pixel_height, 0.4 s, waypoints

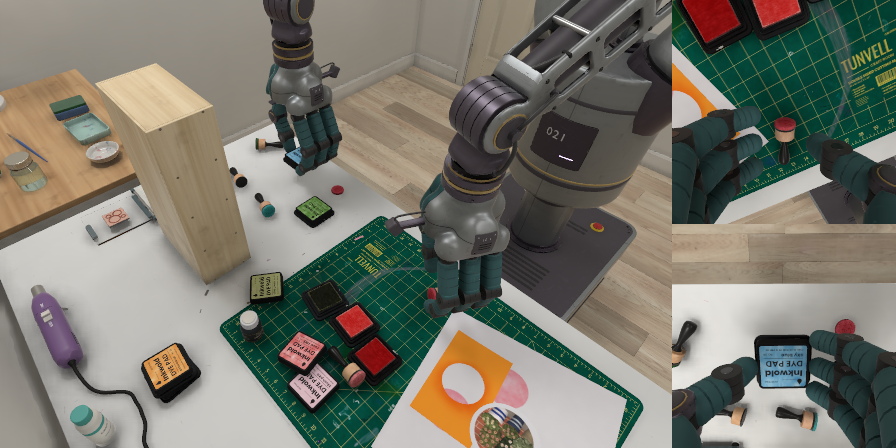R -93 624 850, -1 100 -1, 67 0 -75, 63, tips 0 -48 232, 37 43 235, 0 44 235, -37 42 235. L 189 634 464, 0 100 1, -24 -1 97, 54, tips 0 43 232, 37 -40 235, 0 -40 234, -37 -40 234. Camera 707, -1 72 69, 100 1 0

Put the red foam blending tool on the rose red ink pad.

R300151083500500500485t500503500i500499500m500497499r500499500 L440279069500500500501t500501500i500499500m500500500r500500500
